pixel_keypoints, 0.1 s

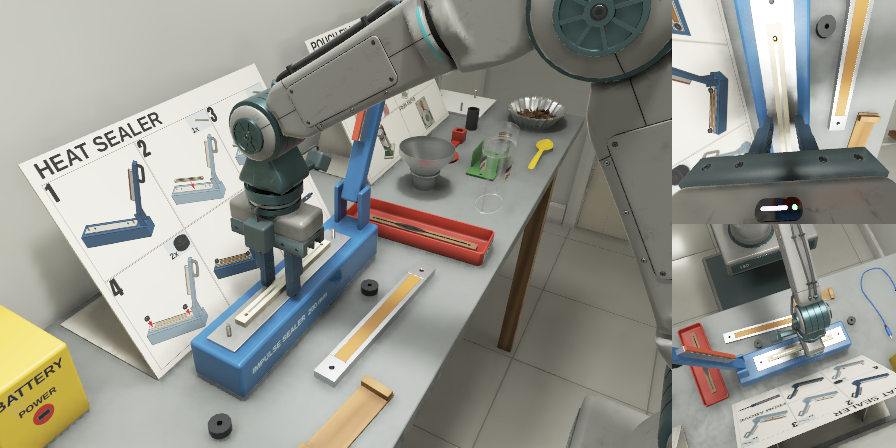R -74 75 728, 0 83 55, 85 29 -43, 31. Camera 544, 0 -83 -55

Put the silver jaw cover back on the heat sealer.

R439461496427566498461587495
